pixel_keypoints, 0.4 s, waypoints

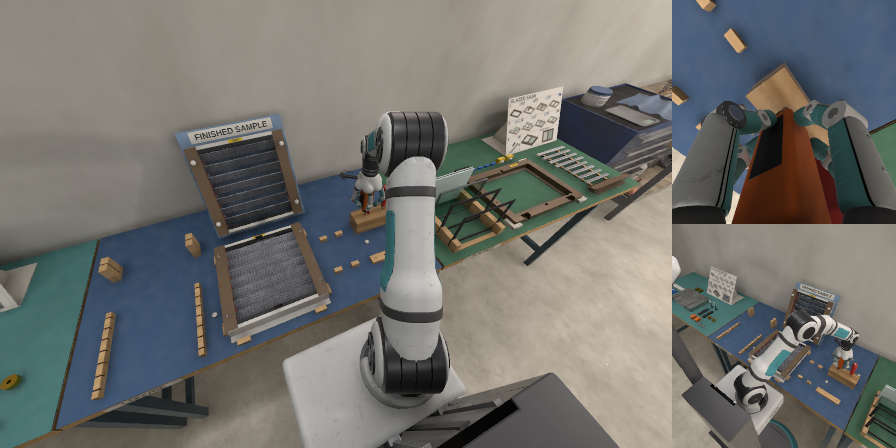R 120 -86 989, 0 64 76, 92 -30 26, 47, tips 0 -27 146, 28 -9 146, 20 28 146, -20 27 146, -26 -8 147. Base. Camera 846, 0 -64 -77

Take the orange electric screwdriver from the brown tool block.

R532428491524466494534461489t500524486i465511478m480472482r521470480l535511476 B500499500
